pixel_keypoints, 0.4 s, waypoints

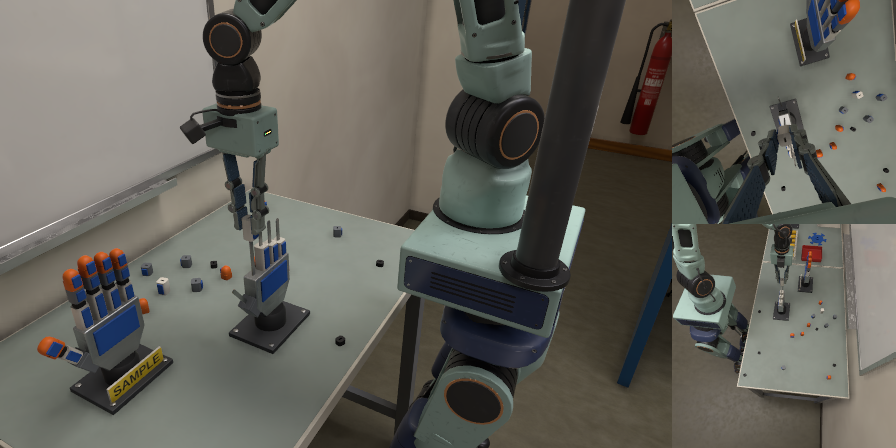R -141 -9 828, 0 88 48, -88 -24 42, 21. Base. Camera 644, 1 -88 -48

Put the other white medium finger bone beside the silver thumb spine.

R409427528420527531410524520 B500499500
